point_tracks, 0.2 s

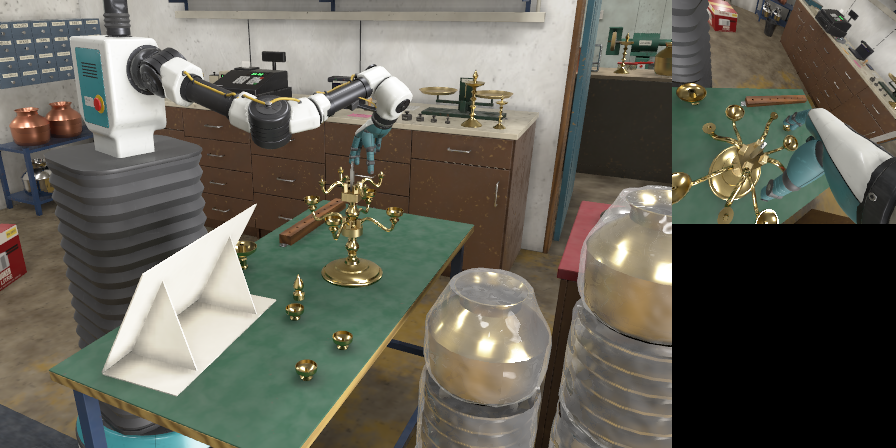R 71 -161 1550, -11 95 29, -34 -32 89, 96, tips 15 -12 123, 24 106 124, 6 106 125, -10 40 66, -22 39 60. Base. Camera 740, -1 -93 -37
0: (367.0, 119.3, 1.515)
1: (369.7, 168.6, 1.498)
2: (353.4, 159.1, 1.601)
3: (0.015, -0.012, 0.123)
4: (0.024, 0.106, 0.124)
5: (0.006, 0.106, 0.125)
6: (-0.010, 0.040, 0.066)
7: (-0.022, 0.039, 0.060)
base: (0.000, 0.000, 0.000)

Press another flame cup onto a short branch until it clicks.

0: (367.3, 119.0, 1.514)
1: (371.1, 168.0, 1.496)
2: (354.6, 159.4, 1.600)
3: (0.015, -0.007, 0.123)
4: (0.024, 0.102, 0.125)
5: (0.006, 0.103, 0.125)
6: (-0.010, 0.039, 0.066)
